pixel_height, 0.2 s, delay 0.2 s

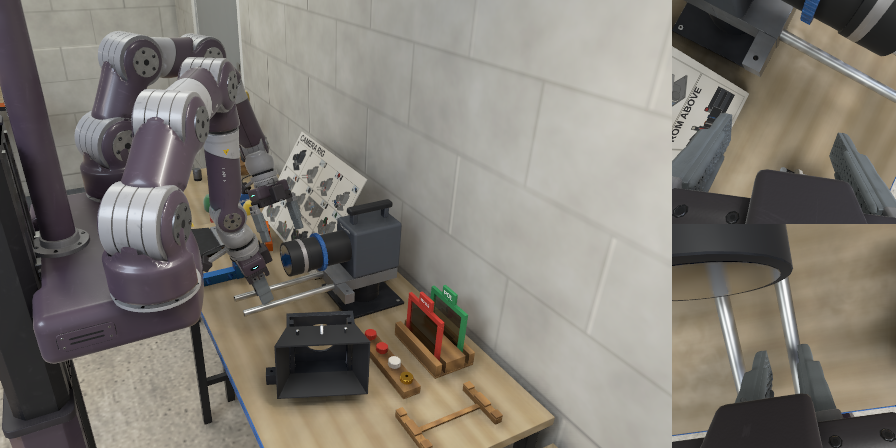R -157 722 1031, 26 96 13, 44 0 -90, 26. L -131 674 1236, 31 89 -33, -73 0 -68, 94. Base. Camera 823, 0 47 88, 100 -1 0

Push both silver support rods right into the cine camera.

R228299093492500515524 L281230150500500500500 B500500500
